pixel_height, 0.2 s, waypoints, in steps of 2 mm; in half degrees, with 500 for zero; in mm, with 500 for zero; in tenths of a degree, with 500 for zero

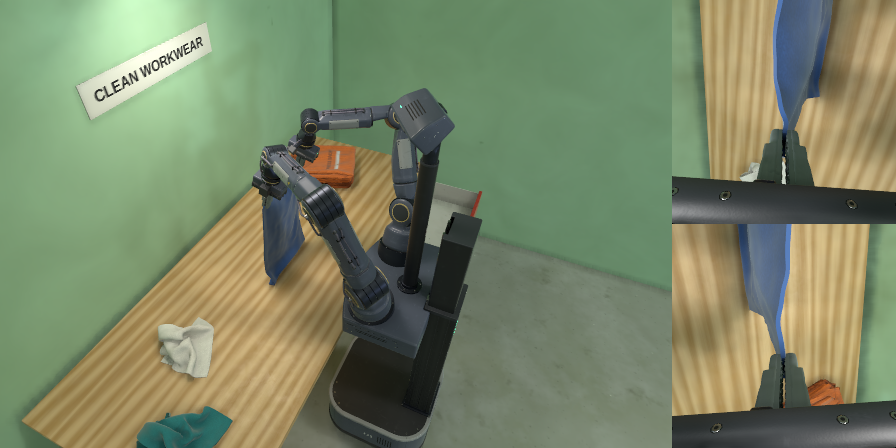R -150 978 1380, -25 96 11, -87 -27 40, 2. L -250 979 1167, -25 96 11, 87 27 -40, 3. Base. Camera 2184, 0 68 73, 100 1 0

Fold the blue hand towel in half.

R303171595500500501498 L271208594501500502502 B500500500
